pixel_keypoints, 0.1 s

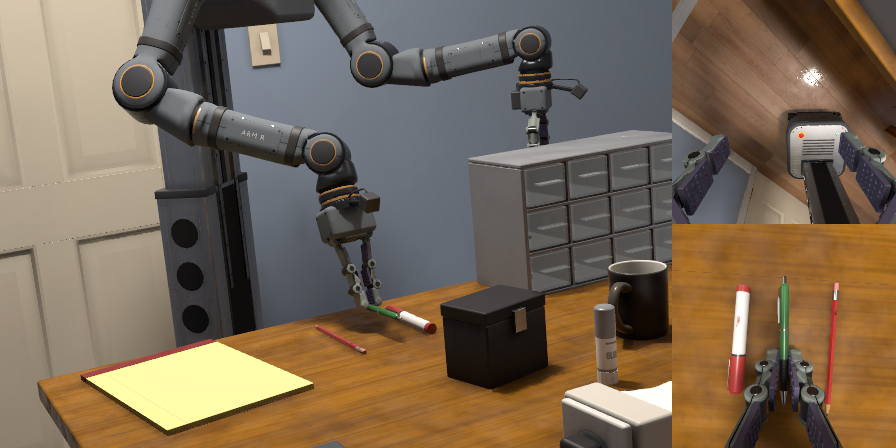R 47 111 1574, 26 95 -14, -87 18 -45, 9. L 408 -132 2061, 10 98 19, -33 21 -92, 106. Camera 1222, -10 -98 -19

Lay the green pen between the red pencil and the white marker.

R505498503531608502517613504 L697311500697408500705393500
